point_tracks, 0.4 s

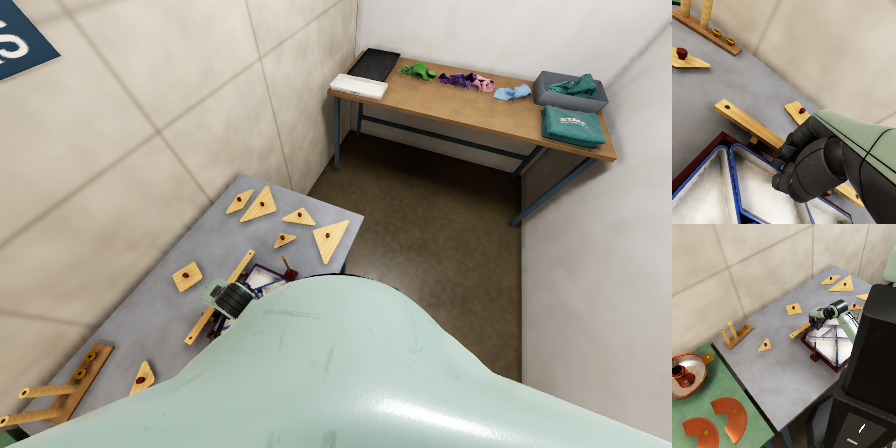R -366 276 763, 0 52 85, -90 -38 23, 2, tips 19 44 149, 31 65 150, 9 66 149, -13 51 67. Base. Camera 1666, 0 -54 -84
0: (210.8, 295.3, 0.661)
1: (230.0, 305.6, 0.760)
2: (224.9, 302.6, 0.765)
3: (0.019, 0.044, 0.149)
4: (0.031, 0.065, 0.150)
5: (0.009, 0.066, 0.149)
6: (-0.013, 0.051, 0.067)
base: (0.000, 0.000, 0.000)

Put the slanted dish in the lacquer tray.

0: (210.7, 295.3, 0.660)
1: (231.6, 306.5, 0.758)
2: (223.2, 301.6, 0.767)
3: (0.019, 0.039, 0.149)
4: (0.031, 0.074, 0.150)
5: (0.008, 0.073, 0.150)
6: (-0.013, 0.049, 0.073)
